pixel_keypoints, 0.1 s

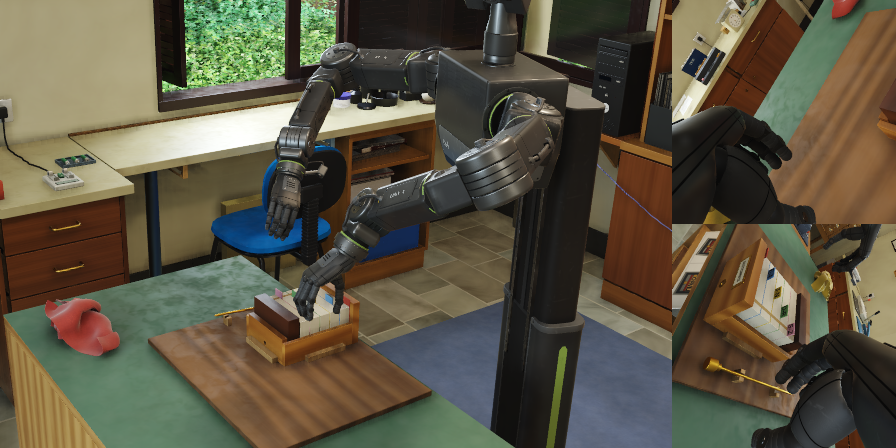R -122 13 2025, -36 88 30, 17 38 -91, 42, tips 13 12 105, 18 66 105, 3 67 105, -10 67 102, -23 68 92. L -27 154 1671, 2 95 30, 96 -10 26, 42, tips 12 -12 104, 17 -66 105, 4 -67 106, -11 -66 102, -23 -68 92. Base. Camera 1835, 3 -92 -38

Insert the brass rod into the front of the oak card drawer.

R466461482437528474450546473t500500500m500500500r500500500l500500500 L511547454528642456490645460t500500500i500500500m500500500r500499500l500500500 B500500500
